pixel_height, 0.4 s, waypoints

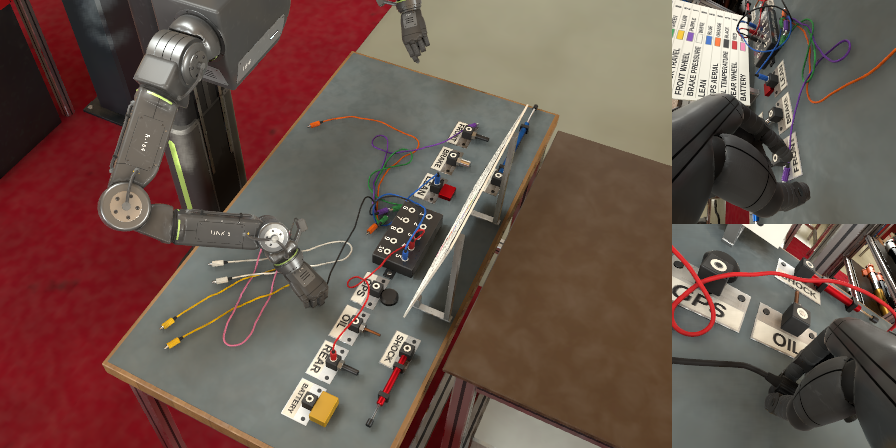R -81 1358 880, 7 100 6, 72 0 -69, 0, tips 13 34 104, 14 43 104, 6 38 56, -9 35 50, -18 34 45. L 176 1237 1556, 34 94 -4, 10 0 99, 12, tips 12 -22 105, 13 -57 105, 5 -37 62, -8 -34 55, -18 -33 50. Base. Camera 1381, -2 78 63, 100 3 0

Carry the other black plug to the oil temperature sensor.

R317301015492476506500t500502501i500499501m499499507r500499506l500498505 L416054144500500500501t500500500i499499500m500500500r500500500l500500500 B500500500
